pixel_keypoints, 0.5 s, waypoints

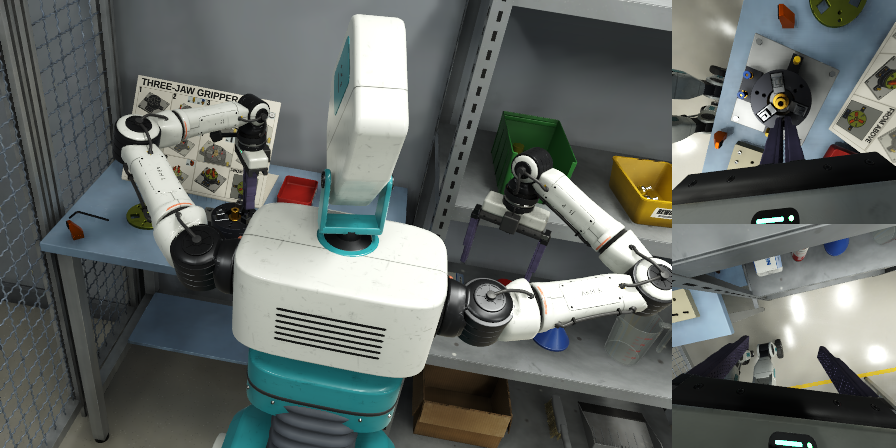R 349 95 1297, -12 81 58, 87 36 -32, 128. L -223 -54 1510, -12 81 58, -38 -58 72, 4. Base. Camera 969, 12 -81 -58

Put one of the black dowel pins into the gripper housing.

R673497500 L414408501411466500413472503 B500500500
